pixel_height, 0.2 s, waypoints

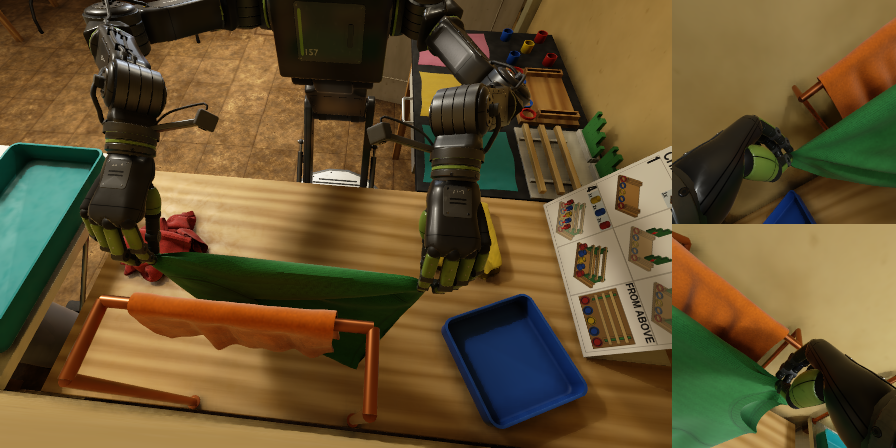R -270 442 220, -3 94 -34, -9 -34 -94, 0, tips 16 43 122, 20 58 126, 5 57 125, -12 51 122, -28 53 109. L 129 440 179, -3 94 -35, 9 35 93, 0, tips 18 -47 122, 23 -59 126, 4 -54 124, -12 -52 122, -28 -54 109. Base. Camera 812, 0 86 52, 100 0 0

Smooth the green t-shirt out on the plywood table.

R150250371500500500501t503524488i499482493m500493497r500500500l500500500 L427276372t501479489i497518493m501504498r500500500l500500500
